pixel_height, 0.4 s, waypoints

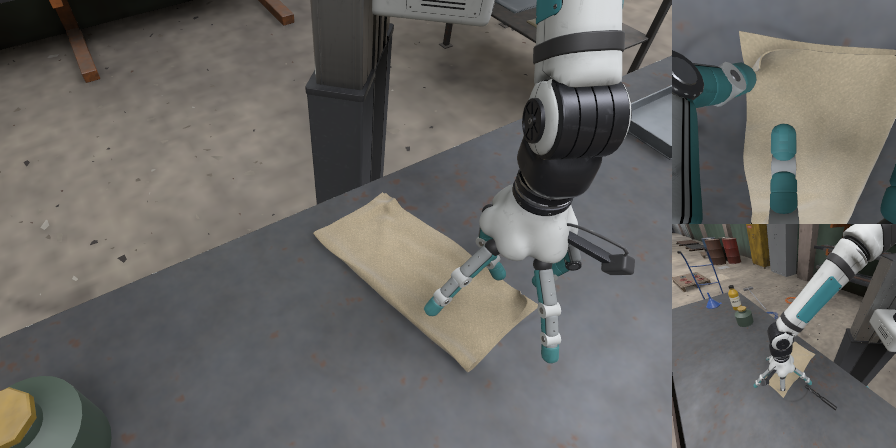R 206 522 347, 0 100 0, -99 0 14, 95, tips 0 -42 146, 111 -36 130, 69 95 130, -5 6 146, -111 -36 130. Camera 587, -2 76 64, 100 3 0

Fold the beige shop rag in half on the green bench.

R489280050500500498501t500500500i500499500m500500500r500500500l500499500
